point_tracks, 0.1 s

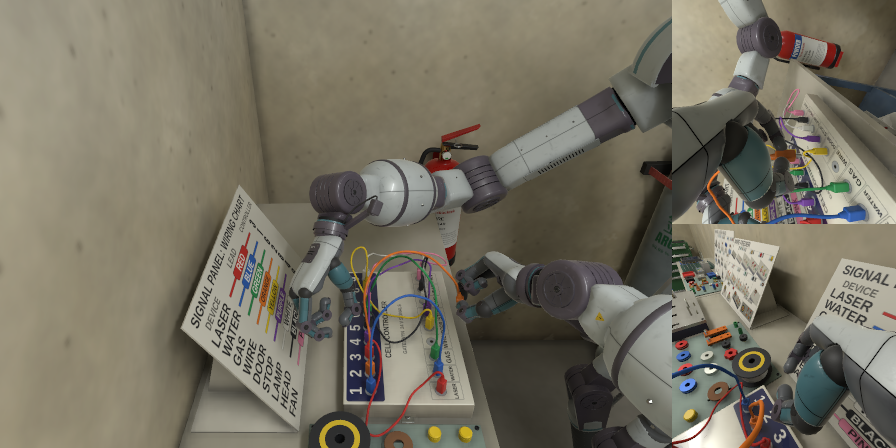R 2 190 822, 35 93 13, -78 36 -51, 8, tips 24 38 133, 26 79 135, 9 54 93. L 220 143 854, -65 52 55, -14 64 -76, 0, tips 23 -43 133, 29 -71 136, 8 -56 78. Base. Camera 761, -3 -83 -56
0: (311.8, 268.2, 0.806)
1: (342.1, 326.6, 0.829)
2: (329.6, 334.3, 0.814)
3: (0.024, 0.038, 0.133)
4: (0.026, 0.079, 0.135)
5: (0.009, 0.054, 0.093)
10: (511.2, 271.0, 0.788)
11: (455.0, 305.2, 0.846)
12: (454.4, 296.7, 0.862)
13: (0.023, -0.043, 0.133)
14: (0.029, -0.071, 0.136)
15: (0.008, -0.056, 0.078)
base: (0.000, 0.000, 0.000)

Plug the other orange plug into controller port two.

0: (307.3, 263.3, 0.797)
1: (339.8, 320.5, 0.824)
2: (328.0, 328.9, 0.808)
3: (0.024, 0.037, 0.133)
4: (0.026, 0.079, 0.136)
5: (0.009, 0.054, 0.092)
10: (495.2, 267.9, 0.810)
11: (442.4, 307.2, 0.855)
12: (440.2, 299.1, 0.870)
13: (0.025, -0.061, 0.124)
14: (0.031, -0.053, 0.125)
